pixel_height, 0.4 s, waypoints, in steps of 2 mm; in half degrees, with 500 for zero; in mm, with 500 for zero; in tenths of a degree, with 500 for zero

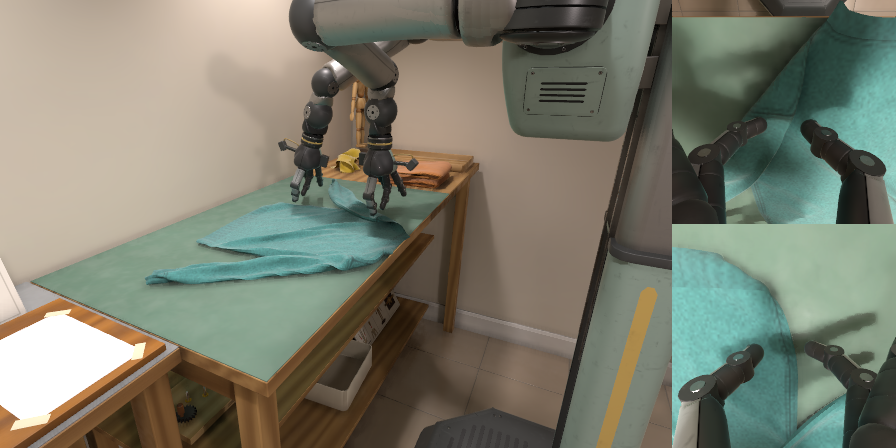R -108 344 1131, -26 96 9, 33 -1 94, 38, tips 0 -29 145, 23 102 130, 0 27 147, -23 101 131. L 102 335 980, 0 100 0, -55 0 -84, 31, tips 0 25 145, 23 -103 129, 0 -24 146, -23 -103 129. Base. Camera 1207, 0 36 93, 100 1 0

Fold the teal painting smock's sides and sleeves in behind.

R298201419500500500499t500500500i500501499m500500500r500502498 L376215422500500500501t500501500i500500500m500500500r500500500 B500500500
